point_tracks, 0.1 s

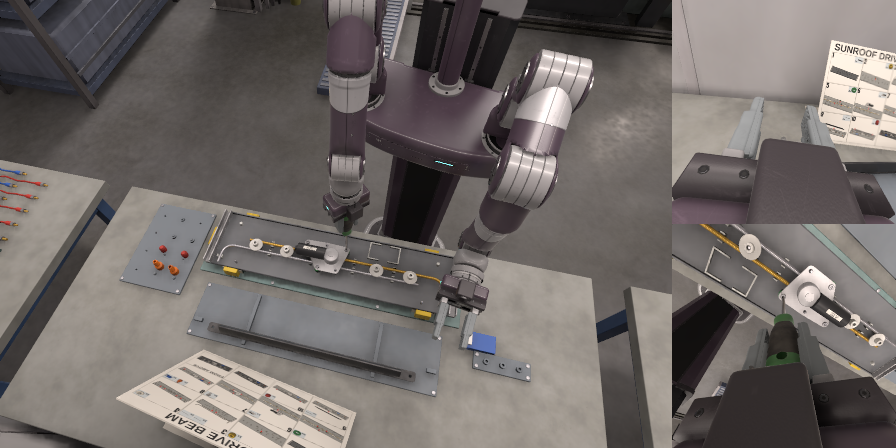R 25 -4 931, 2 50 87, -86 45 -24, 31. L 232 232 779, -38 84 -39, -93 -32 21, 45. Base. Camera 1015, -2 -50 -87
0: (345.4, 193.5, 0.827)
1: (354.3, 216.7, 0.937)
2: (336.3, 226.2, 0.925)
10: (463.4, 283.9, 0.826)
11: (433.3, 331.1, 0.786)
12: (464.8, 343.1, 0.773)
base: (0.000, 0.000, 0.000)

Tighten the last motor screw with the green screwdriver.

0: (345.2, 193.7, 0.829)
1: (349.3, 221.2, 0.933)
2: (341.1, 221.8, 0.933)
10: (463.3, 283.9, 0.826)
11: (433.2, 331.1, 0.786)
12: (464.7, 343.2, 0.773)
base: (0.000, 0.000, -0.001)
